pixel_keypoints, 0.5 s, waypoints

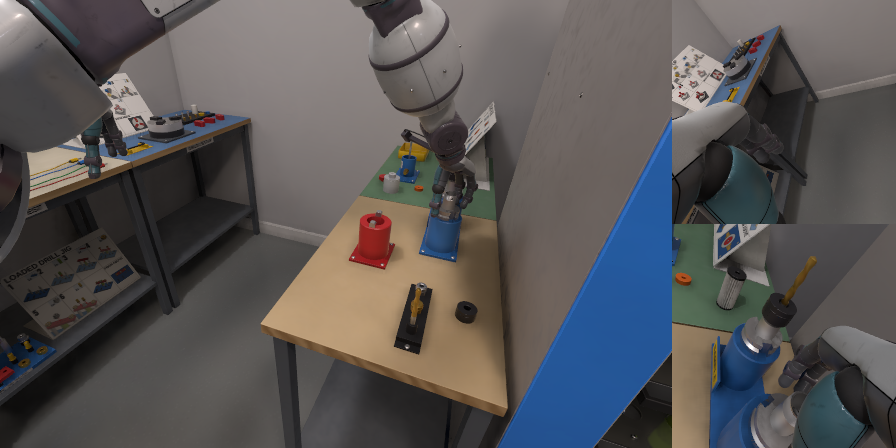R 301 -50 883, -3 86 50, 81 -28 52, 85, tips 21 5 153, 34 110 155, 9 111 154. L -519 -147 747, -2 86 51, 19 50 -84, 119, tips 21 13 152, 30 -130 154, 6 -130 154. Base. Camera 538, 2 -86 -51

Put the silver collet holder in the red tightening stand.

R619412504596483502622468507t500499500i501500500m500500500 L253320500 B500500500
